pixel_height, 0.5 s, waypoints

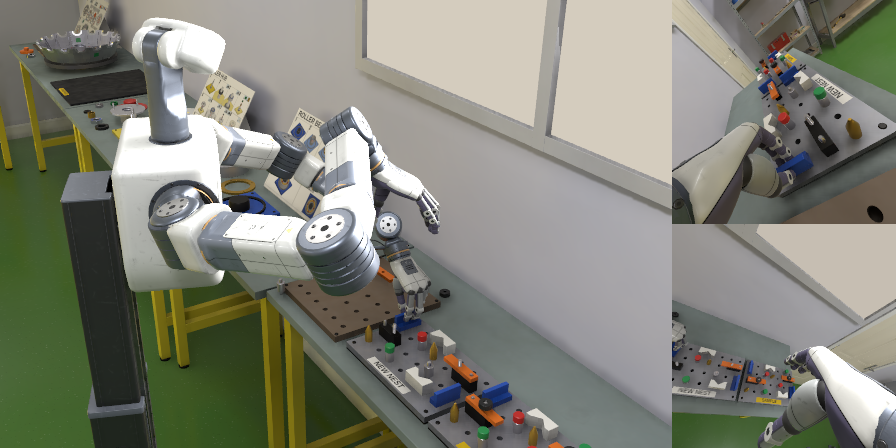R 115 672 1345, 0 100 0, 99 0 16, 96, tips 15 -12 123, 21 106 124, 4 106 125, -13 107 122, -28 104 102. L 169 1089 1689, 1 100 -6, -53 6 85, 5, tips 15 -36 124, 24 -56 126, 7 -57 125, -10 -43 56, -22 -42 51. Base. Camera 1126, 0 44 90, 100 1 0

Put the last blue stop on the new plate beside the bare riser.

R399224454 L406314033500500500505t500504500i500496500m500497500r500500500l501500500 B500500500
